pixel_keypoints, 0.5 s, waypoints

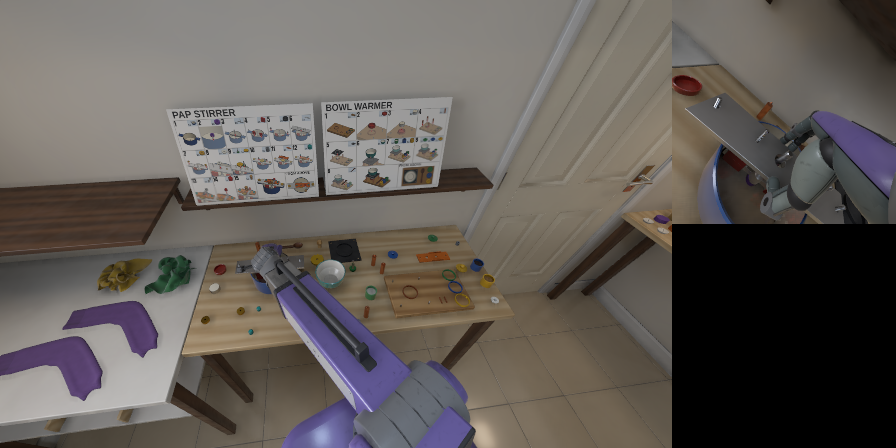R -254 153 998, -3 63 78, -20 -76 61, 54, tips 18 13 110, 22 83 123, 3 81 123, -9 31 79, -18 32 70. Base. Camera 892, 0 -73 -69

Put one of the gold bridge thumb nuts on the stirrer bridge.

R428531500434577487434539511t497478512i502521496m503524500r500500500l500500501 B500500500
